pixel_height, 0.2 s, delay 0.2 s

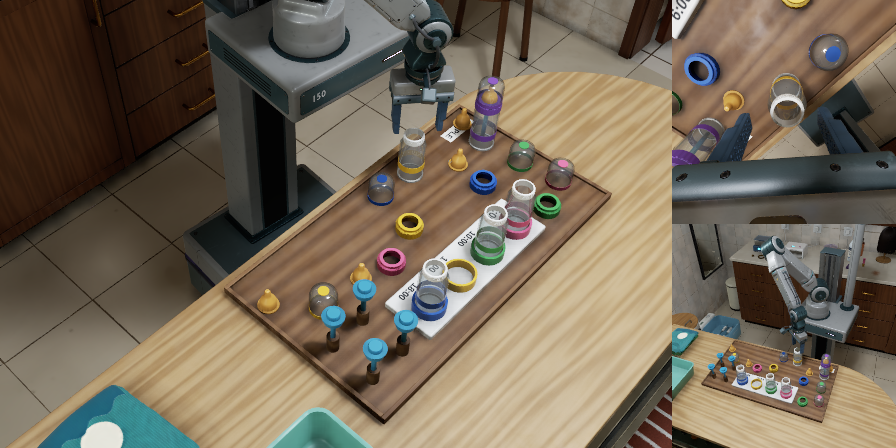R 167 1113 1214, 0 100 0, -99 0 -11, 71. Base. Camera 1260, 1 76 65, 100 -1 0

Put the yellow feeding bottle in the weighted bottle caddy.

R415125142500500500500 B500500500
